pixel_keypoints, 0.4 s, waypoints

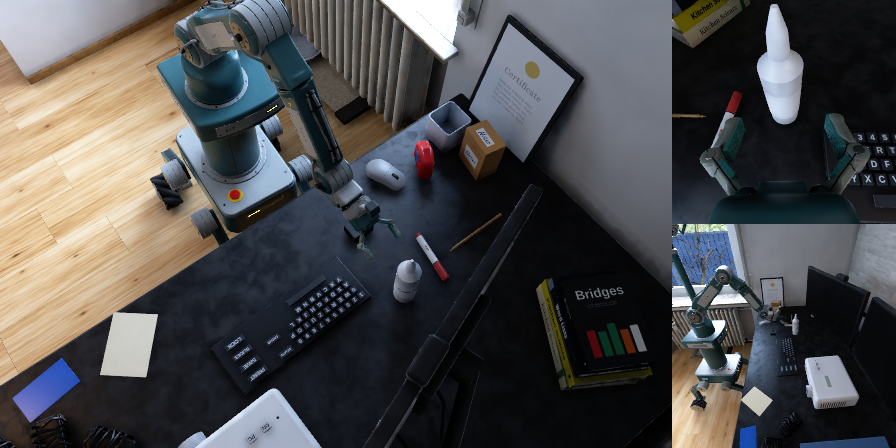R 111 53 1426, 59 80 10, -75 59 -29, 70. Camera 1435, 0 -45 -89

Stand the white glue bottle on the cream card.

R542518507588561508558601507
